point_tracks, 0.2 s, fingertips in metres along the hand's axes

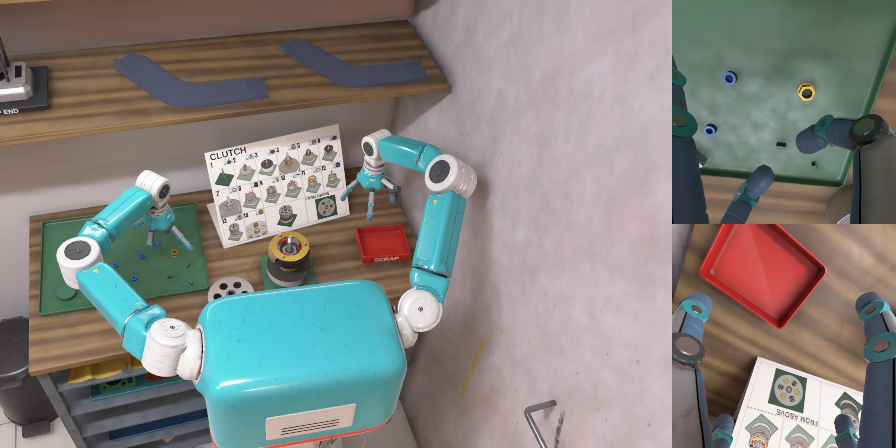R 94 -73 1880, -9 65 75, -100 -5 -8, 126, tips 0 -73 123, 72 0 123, 0 72 123, -72 0 123. L -492 41 1826, -9 65 75, 40 -67 63, 27, tips 0 20 111, 92 0 112, 0 -20 111, -94 0 111. Base. Camera 1555, 9 -65 -75
0: (372.7, 168.5, 1.790)
1: (391.8, 199.2, 1.886)
2: (342.2, 196.7, 1.874)
3 thumb: (0.000, -0.073, 0.123)
4 index: (0.072, 0.000, 0.123)
5 middle: (0.000, 0.072, 0.123)
6 ring: (-0.072, 0.000, 0.123)
10: (156.6, 209.3, 1.736)
11: (166.4, 231.8, 1.841)
12: (157.0, 243.2, 1.812)
13 thumb: (0.000, 0.020, 0.111)
14 index: (0.092, 0.000, 0.112)
15 middle: (0.000, -0.020, 0.111)
16 ring: (-0.094, 0.000, 0.111)
base: (0.000, 0.000, 0.000)

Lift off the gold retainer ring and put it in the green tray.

0: (372.6, 168.5, 1.790)
1: (391.7, 199.2, 1.886)
2: (342.2, 196.7, 1.874)
10: (175.0, 205.8, 1.720)
11: (184.3, 229.1, 1.825)
12: (174.3, 239.9, 1.796)
14 index: (0.098, 0.000, 0.107)
16 ring: (-0.096, 0.000, 0.109)
